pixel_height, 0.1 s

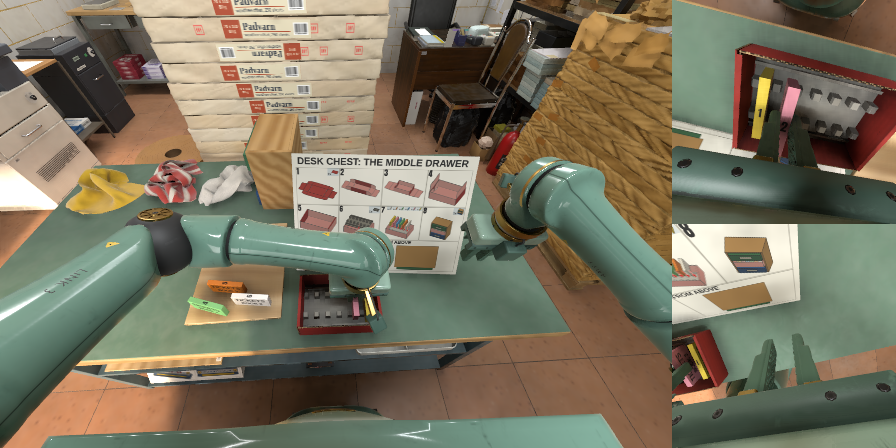R 279 424 274, -2 98 17, 100 1 1, 20. L 43 527 230, 0 99 13, -100 0 -4, 11. Base. Head -2 50. Camera 589, 0 77 64, 100 0 0

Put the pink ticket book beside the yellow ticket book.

R473253165500500500500 L353299047492500500489 B500500500
